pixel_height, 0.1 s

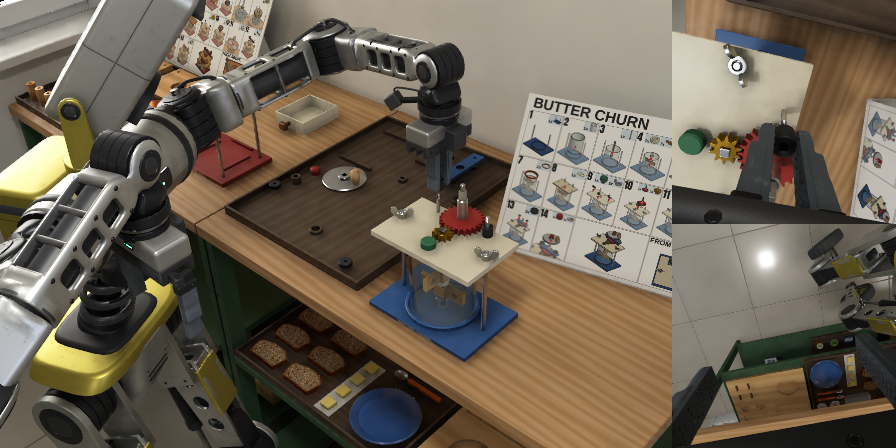R -259 638 747, 0 100 0, -71 0 70, 110. L 121 738 1149, 0 100 0, 73 1 69, 16. Base. Camera 970, -4 58 81, 100 7 0

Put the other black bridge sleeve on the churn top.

R163304332 L437181229500500500495 B500500500
